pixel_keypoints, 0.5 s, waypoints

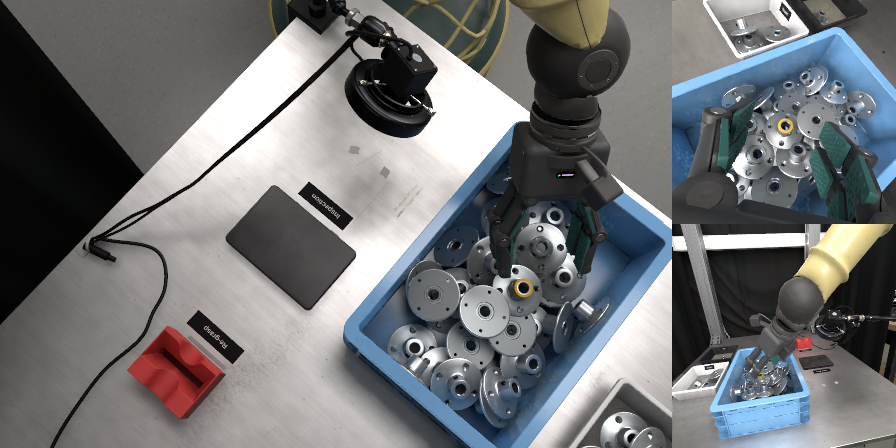R 219 29 790, 3 79 62, -100 5 -2, 72. Camera 1697, 0 -24 -97

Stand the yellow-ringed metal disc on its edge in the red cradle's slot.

R716448549715584538673587532
